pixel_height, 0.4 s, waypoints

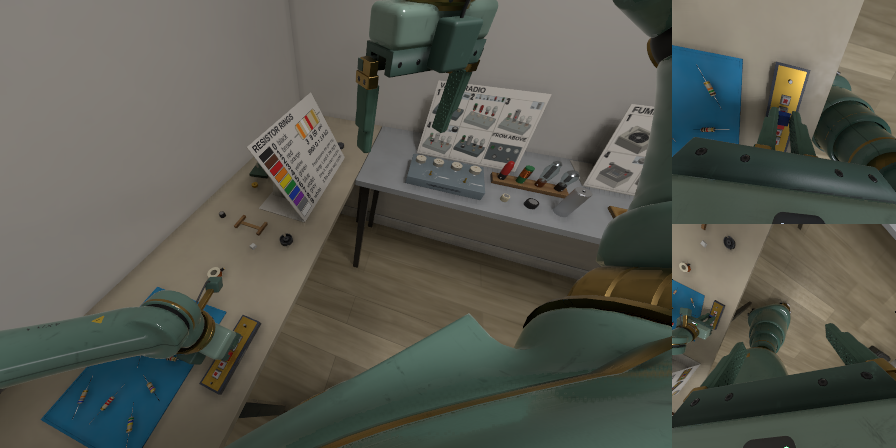R 90 147 281, 0 100 0, 91 0 41, 110. L -239 545 118, 4 99 11, 94 0 -35, 17. Base. Camera 609, 0 77 64, 100 0 0

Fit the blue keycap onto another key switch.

R404129462 L229341049500500500496 B500500500
